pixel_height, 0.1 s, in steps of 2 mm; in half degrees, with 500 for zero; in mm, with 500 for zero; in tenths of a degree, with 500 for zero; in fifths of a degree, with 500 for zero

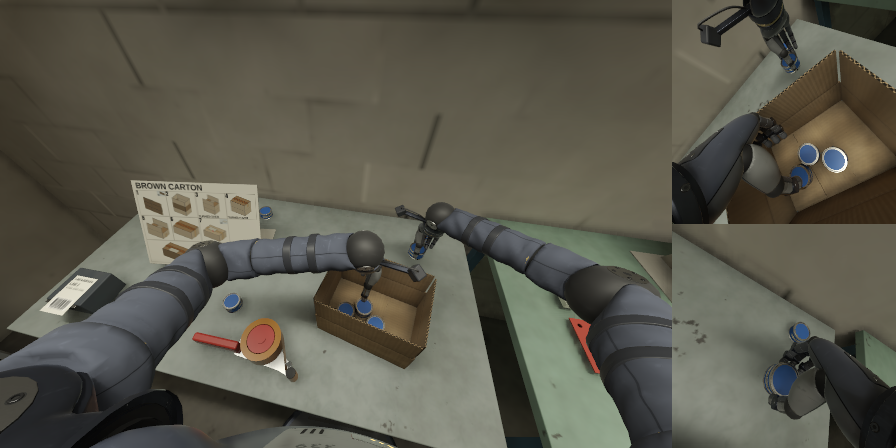R 276 631 468, -11 97 -23, 40 25 88, 48, tips 15 17 124, 22 79 125, 4 80 126, -13 72 121, -28 74 109. L 87 555 291, -10 97 -23, -39 -26 -89, 63, tips 15 -8 124, 21 -86 125, 3 -86 125, -13 -86 122, -28 -88 109. Base. Head 9 47. Camera 1495, 0 73 68, 100 0 0

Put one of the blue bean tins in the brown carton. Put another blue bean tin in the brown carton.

R417247445500500500485t501524494i498483497m501488497r500500500l500500500 L369276495500501500501t500500500m500500500r500500500l500501500 B500500500
